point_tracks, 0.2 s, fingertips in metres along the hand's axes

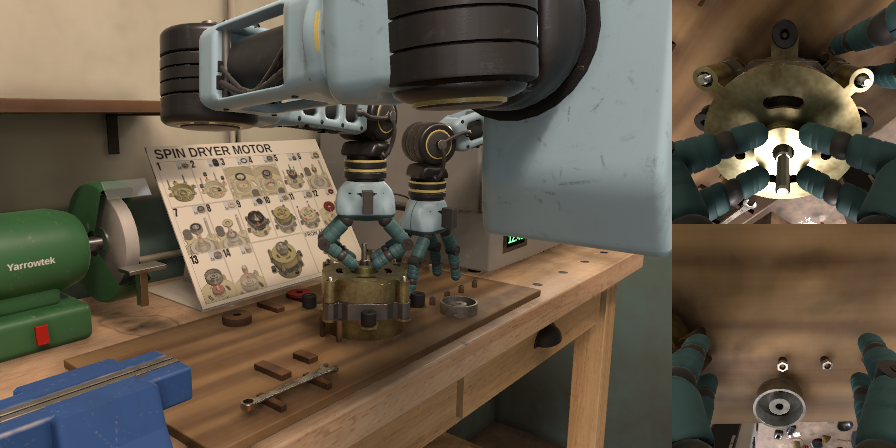R 145 90 980, 0 98 20, 68 -14 72, 112, tips 19 -66 131, 19 66 131, -19 66 131, -19 -66 131. L 41 69 864, 0 99 17, 100 0 4, 19, tips 18 17 108, 19 -18 109, -19 -18 109, -19 17 109. Base. Camera 318, 0 -98 -18
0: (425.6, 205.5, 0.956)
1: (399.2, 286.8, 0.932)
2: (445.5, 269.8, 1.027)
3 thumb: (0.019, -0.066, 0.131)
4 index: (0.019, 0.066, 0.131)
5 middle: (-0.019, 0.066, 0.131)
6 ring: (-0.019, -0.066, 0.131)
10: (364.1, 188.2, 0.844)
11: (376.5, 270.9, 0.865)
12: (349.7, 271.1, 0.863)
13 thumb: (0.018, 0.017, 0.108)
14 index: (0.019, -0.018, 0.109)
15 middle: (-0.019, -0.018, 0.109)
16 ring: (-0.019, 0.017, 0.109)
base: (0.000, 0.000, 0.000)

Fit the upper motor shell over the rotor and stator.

0: (425.7, 205.5, 0.956)
1: (399.3, 286.8, 0.932)
2: (445.6, 269.8, 1.027)
3 thumb: (0.019, -0.066, 0.132)
10: (364.1, 190.4, 0.845)
11: (371.3, 273.0, 0.866)
12: (354.9, 273.1, 0.865)
13 thumb: (0.018, 0.009, 0.103)
14 index: (0.019, -0.004, 0.098)
15 middle: (-0.019, -0.006, 0.101)
16 ring: (-0.019, 0.006, 0.101)
